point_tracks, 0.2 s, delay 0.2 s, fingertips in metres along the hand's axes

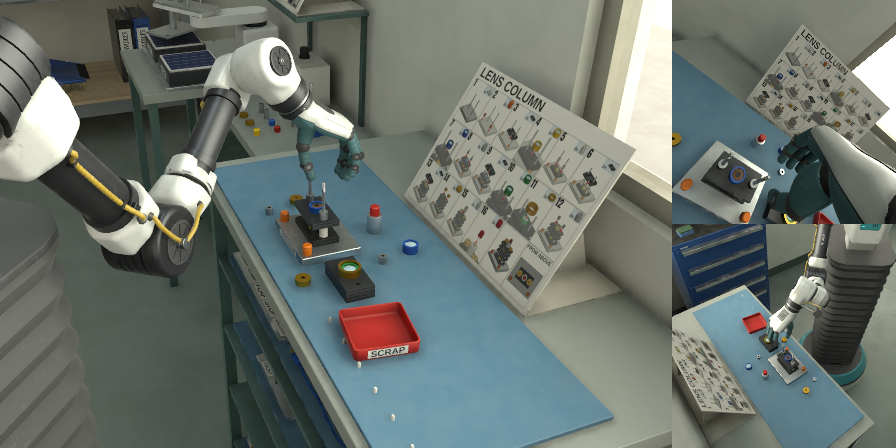R -17 -89 1247, -1 86 51, 93 -18 33, 35, tips 15 22 124, 21 72 126, 4 72 125, -12 73 122, -28 74 109. Base. Camera 1593, 1 -86 -51
0: (325.4, 100.9, 1.186)
1: (309.2, 172.0, 1.238)
2: (340.2, 166.9, 1.256)
3 thumb: (0.015, 0.022, 0.124)
4 index: (0.021, 0.072, 0.126)
5 middle: (0.004, 0.072, 0.125)
6 ring: (-0.012, 0.073, 0.122)
7 little: (-0.028, 0.074, 0.109)
base: (0.000, 0.000, 0.000)

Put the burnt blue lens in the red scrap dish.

0: (315.6, 95.5, 1.223)
1: (300.3, 164.8, 1.275)
2: (330.7, 159.9, 1.293)
3 thumb: (0.015, 0.022, 0.125)
